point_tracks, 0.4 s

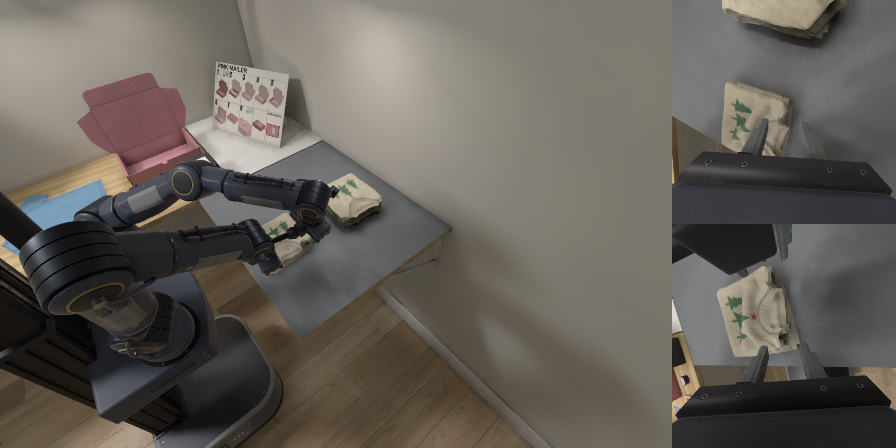R -179 93 888, 0 27 96, 48 84 -24, 44. L -82 28 933, -14 38 91, 70 69 -18, 44. Base. Camera 1582, -7 -68 -73
0: (260.8, 248.1, 0.773)
1: (265.7, 246.4, 0.896)
2: (275.8, 266.5, 0.881)
10: (309.7, 216.2, 0.823)
11: (314.4, 240.3, 0.927)
12: (299.4, 225.0, 0.939)
base: (0.000, 0.000, 0.000)

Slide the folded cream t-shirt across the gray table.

0: (260.8, 248.1, 0.773)
1: (265.7, 246.4, 0.896)
2: (275.7, 266.5, 0.881)
10: (302.6, 201.9, 0.817)
11: (310.4, 229.9, 0.917)
12: (293.7, 213.9, 0.933)
